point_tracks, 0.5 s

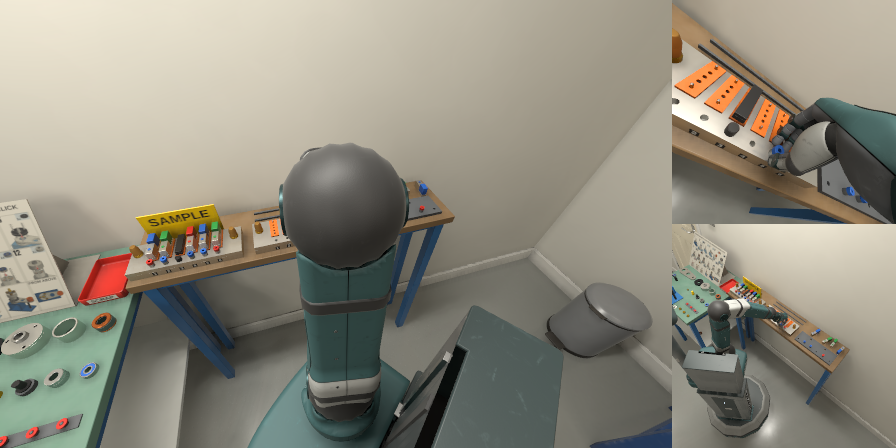R -49 7 783, 0 72 69, -10 -69 72, 11, tips 15 33 125, 24 60 125, 7 58 126. Base. Head -53 44. Camera 600, 0 -72 -69
0: (317.1, 193.9, 0.700)
1: (319.2, 229.0, 0.772)
2: (318.7, 222.0, 0.794)
3: (0.015, 0.033, 0.125)
4: (0.024, 0.060, 0.125)
5: (0.007, 0.058, 0.126)
base: (0.000, 0.000, 0.000)
head: (-0.924, 0.768)

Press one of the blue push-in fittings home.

0: (317.1, 193.9, 0.700)
1: (319.2, 227.7, 0.776)
2: (318.8, 223.1, 0.790)
3: (0.016, 0.044, 0.122)
4: (0.023, 0.053, 0.124)
5: (0.006, 0.051, 0.124)
